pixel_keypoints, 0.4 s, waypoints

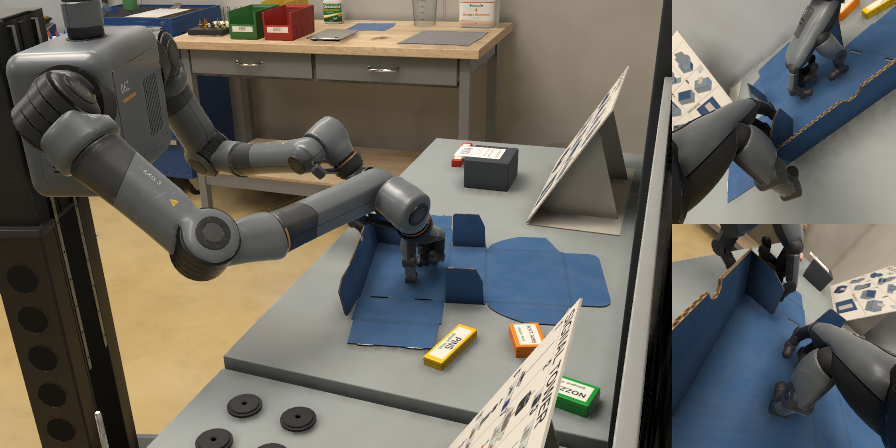R 162 96 1423, 7 90 43, 45 -41 79, 22, tips 18 20 106, 26 73 109, 6 44 75, -13 40 67. L 90 13 1533, 7 92 39, -97 -4 25, 38, tips 17 -10 114, 27 -85 118, 6 -44 75, -13 -40 66. Base. Camera 1477, -5 -91 -41

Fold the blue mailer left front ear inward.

R580500505577589505584577502t500501502i500501503m500500500r500500500 L545422504534501505558504506t500500500i500501501m500500499r500500500 B500500500
